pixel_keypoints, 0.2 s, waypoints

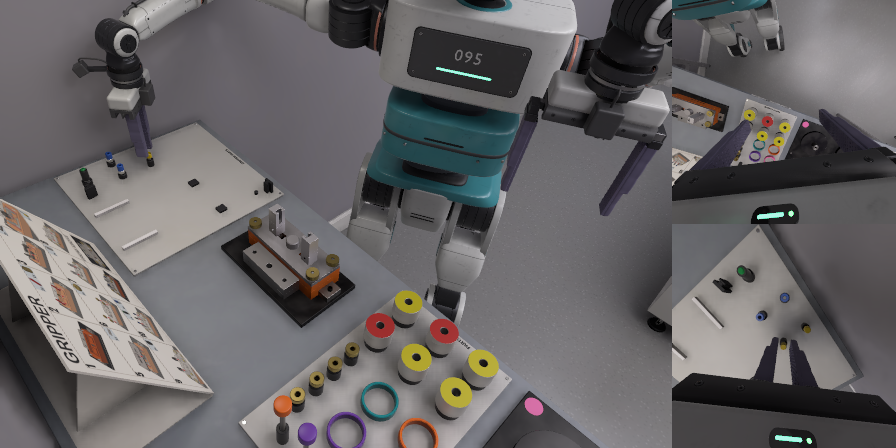R -441 -175 1127, -8 70 71, 2 -71 71, 21. L 314 -45 700, -8 70 71, 95 26 -15, 128. Base. Camera 1613, 8 -70 -71

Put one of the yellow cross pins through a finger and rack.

R298323508307399507312383507 L754346501 B499500500
